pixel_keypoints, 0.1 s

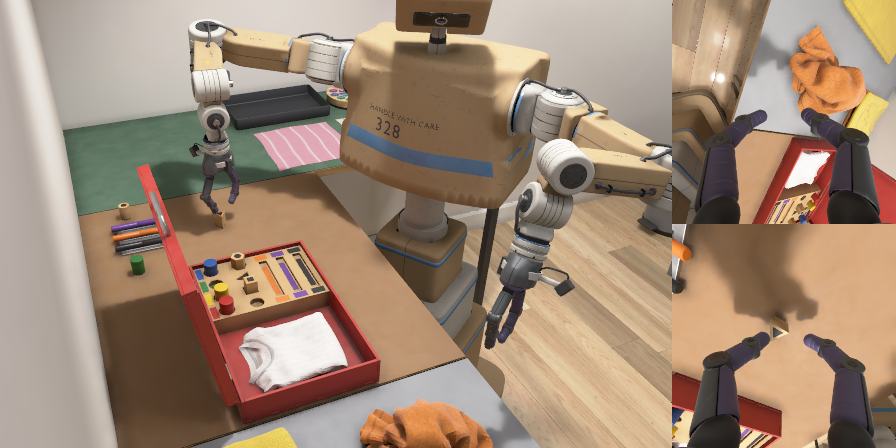R -281 -50 1601, -1 84 55, 60 -43 67, 40, tips 0 -25 146, 0 31 147. L 272 191 1094, -28 94 21, -57 1 -82, 40, tips 0 28 146, 0 -28 147. Base. Camera 905, 1 -83 -55

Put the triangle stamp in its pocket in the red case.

R382404500378475501394462498t500499500i500495500 L683569500652671498665663502t500500500i500499500 B500500500
